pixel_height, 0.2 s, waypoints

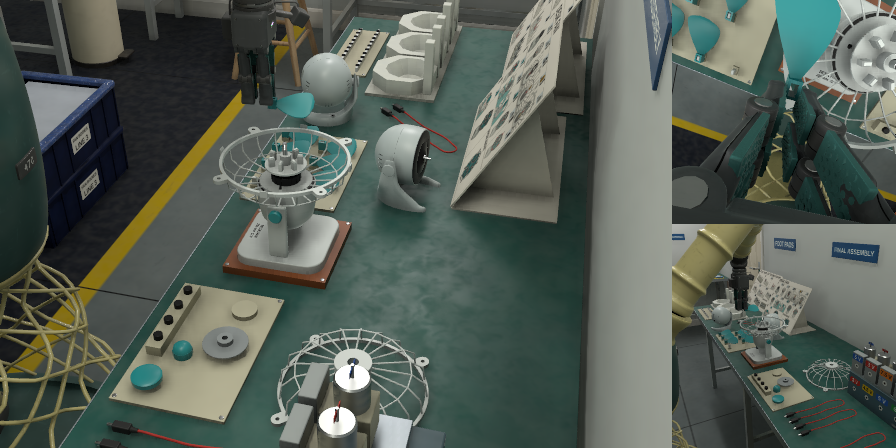R -131 598 1238, -1 100 0, -14 0 -99, 10. Base. Camera 844, 0 57 82, 100 1 0

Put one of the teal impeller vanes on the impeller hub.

R268102247500495500496 B500500500
